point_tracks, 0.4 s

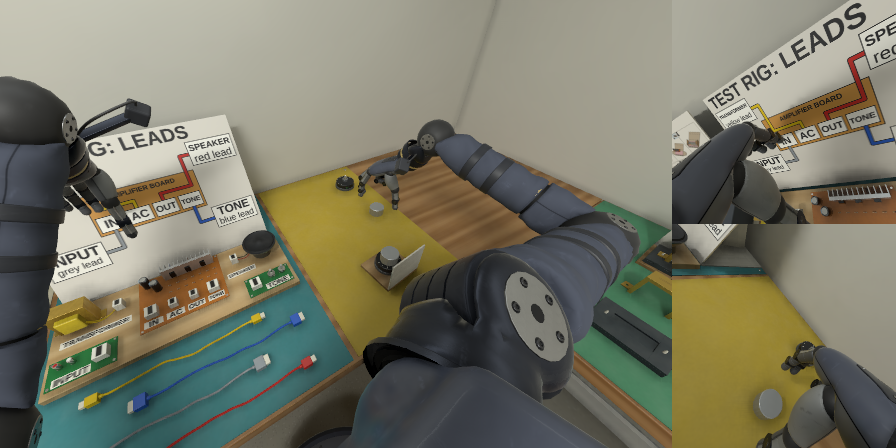R 116 -71 698, 1 73 68, -78 -42 46, 90, tips 15 -5 124, 24 98 125, 7 102 125, -10 40 66, -22 39 59. L -380 -13 438, 0 73 68, 78 42 -45, 96, tips 15 12 123, 21 -106 124, 4 -106 125, -13 -107 122, -28 -104 102. Camera 479, 0 -73 -68
0: (382.7, 157.5, 0.616)
1: (395.1, 204.9, 0.673)
2: (360.8, 189.7, 0.724)
3: (0.015, -0.005, 0.124)
4: (0.024, 0.098, 0.125)
5: (0.007, 0.102, 0.125)
6: (-0.010, 0.040, 0.066)
7: (-0.022, 0.039, 0.059)
10: (64.5, 151.0, 0.357)
11: (129.0, 229.9, 0.412)
12: (102.7, 202.3, 0.465)
13: (0.015, 0.012, 0.123)
14: (0.021, -0.106, 0.124)
15: (0.004, -0.106, 0.125)
16: (-0.013, -0.107, 0.122)
17: (-0.028, -0.104, 0.102)

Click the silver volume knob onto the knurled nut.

0: (382.0, 162.9, 0.630)
1: (388.7, 206.4, 0.695)
2: (365.4, 195.9, 0.729)
3: (0.015, 0.012, 0.124)
4: (0.024, 0.082, 0.125)
5: (0.006, 0.082, 0.125)
7: (-0.021, 0.039, 0.059)
10: (64.6, 151.1, 0.357)
11: (129.0, 229.9, 0.412)
12: (102.7, 202.3, 0.465)
